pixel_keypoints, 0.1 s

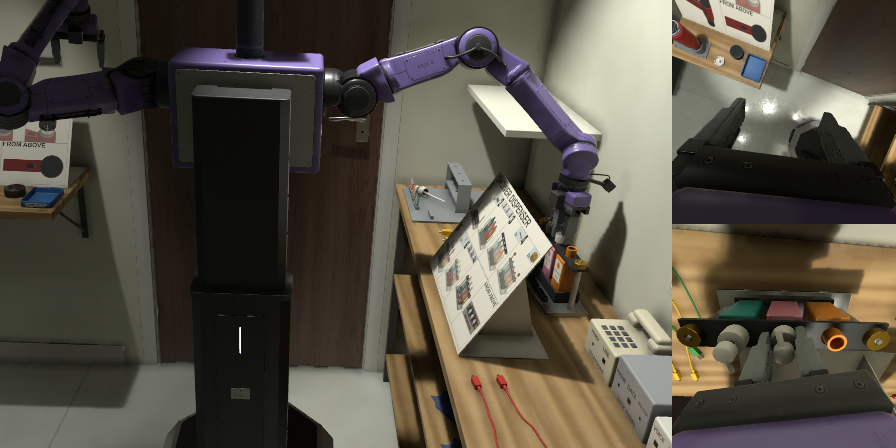R 547 28 1664, -5 91 41, 27 40 -87, 31. L -651 -418 1749, -20 64 74, 97 2 24, 94. Base. Camera 828, 5 -91 -41

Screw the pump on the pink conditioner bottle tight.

R733447500716507504732524496 L241193500 B500500500
